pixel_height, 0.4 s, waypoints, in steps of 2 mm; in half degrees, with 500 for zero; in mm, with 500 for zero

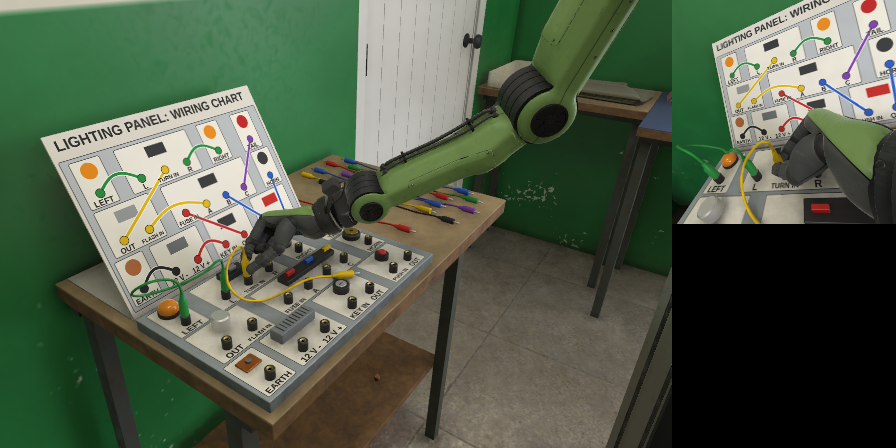R -138 459 723, -58 62 -54, -69 -1 72, 0, tips 18 36 124, 16 56 126, 6 45 63, -10 43 56. Camera 1332, 0 47 88, 100 -1 0

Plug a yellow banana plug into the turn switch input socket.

R251269431500500498500t500527488i506471486m500500500r500500500
